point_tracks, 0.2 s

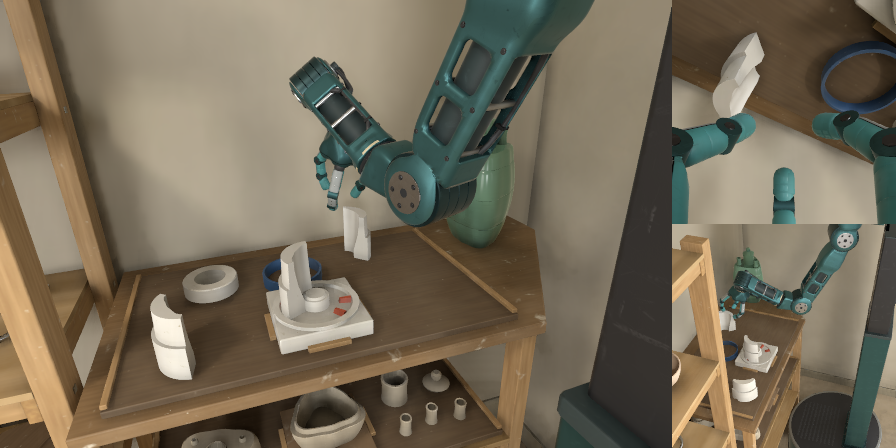R 5 -62 855, -13 70 70, -96 9 -27, 52, tips 0 -34 152, 30 17 153, -29 17 152. Base. Camera 449, -5 -93 -38
0: (346.4, 141.2, 0.771)
1: (354.4, 190.4, 0.865)
2: (319.8, 193.0, 0.845)
3: (0.000, -0.034, 0.152)
4: (0.030, 0.017, 0.153)
5: (-0.029, 0.017, 0.152)
base: (0.000, 0.000, 0.000)

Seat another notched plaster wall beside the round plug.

0: (358.2, 145.9, 0.787)
1: (362.1, 192.5, 0.884)
2: (327.2, 187.3, 0.875)
4: (0.031, 0.017, 0.153)
5: (-0.030, 0.018, 0.152)
